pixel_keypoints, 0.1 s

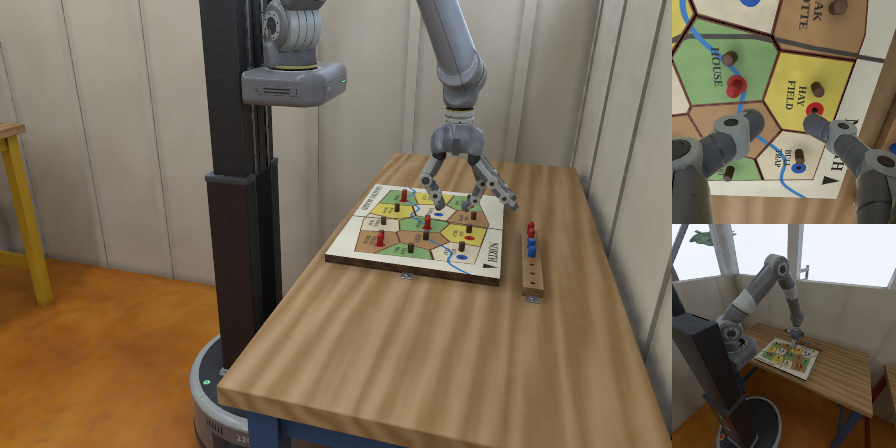R 260 -50 1202, 2 93 37, 97 8 -25, 34, tips 0 -29 175, 30 122 159, 0 28 178, -30 123 159. Base. Camera 517, 1 -92 -39

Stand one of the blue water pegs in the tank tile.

R639390484620468486649471484t500496500i500504496m500504500r500502498
